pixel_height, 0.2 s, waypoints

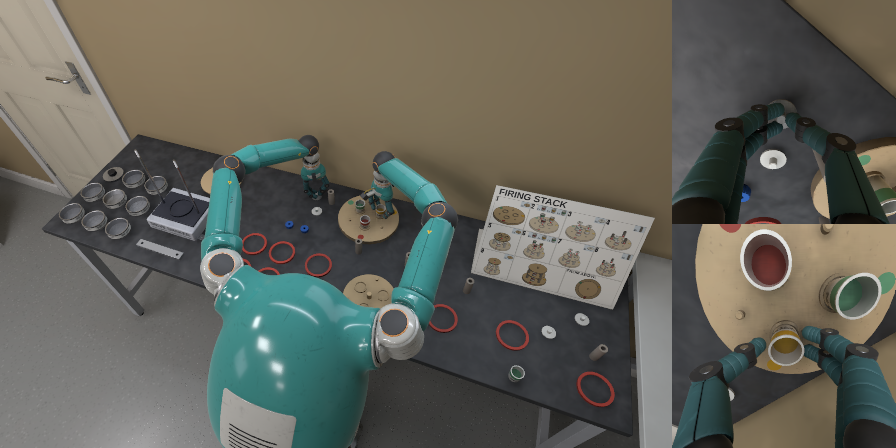R 107 1153 978, -1 100 2, -53 -2 84, 40, tips 0 -29 145, 12 28 147, -12 28 147. L -127 1174 1091, 4 100 1, 99 -4 14, 1, tips 0 10 146, 12 -8 147, -12 -8 147. Base. Camera 1200, -4 78 62, 100 5 0

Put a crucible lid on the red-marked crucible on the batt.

R380206066500500500498t500502500i500498500m500498500 L316189042500500500499t500496499i500502499m500502499
